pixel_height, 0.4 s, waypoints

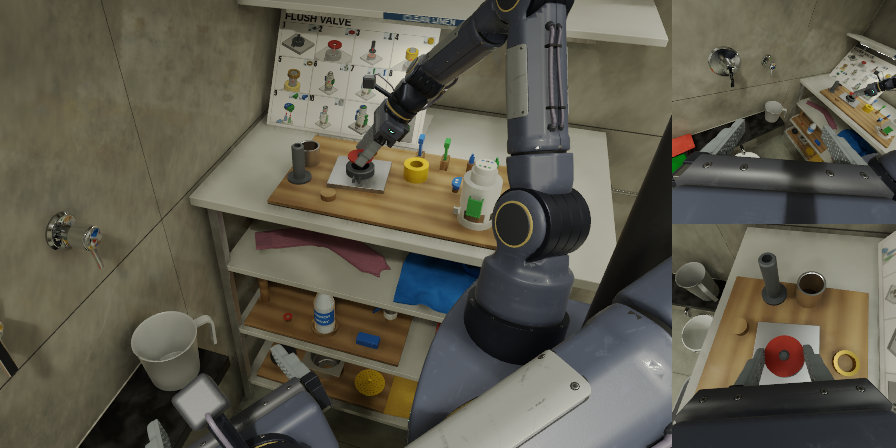R 52 632 1032, -57 82 4, 7 0 100, 54. L -103 412 269, -42 44 80, 83 -17 53, 110. Base. Camera 707, -1 63 78, 100 1 0

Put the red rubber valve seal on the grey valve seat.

R361159057500500500518 L222396295 B500500501
